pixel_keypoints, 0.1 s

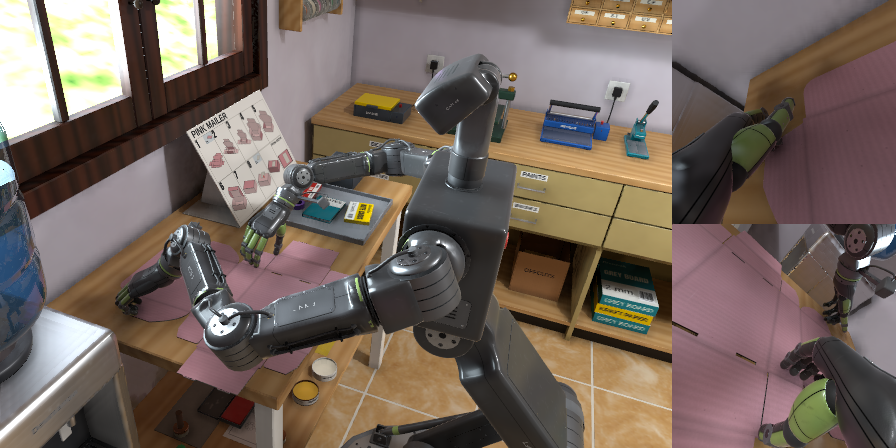R -181 83 1400, -20 87 46, -54 29 -79, 70, tips 15 4 125, 21 89 126, 4 89 125, -12 90 122, -28 90 109. L -413 192 1226, -5 85 52, 100 6 1, 0, tips 64 -96 79, 23 -80 105, 5 -84 112, -13 -79 106, -31 -69 91. Base. Camera 1644, 5 -85 -52

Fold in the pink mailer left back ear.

R439494488442547486422563489t504503501i500500500m500500500r500500500l500502499 L312569487325635488313633488t500500499i500500500m500500500r500500500 B500500500
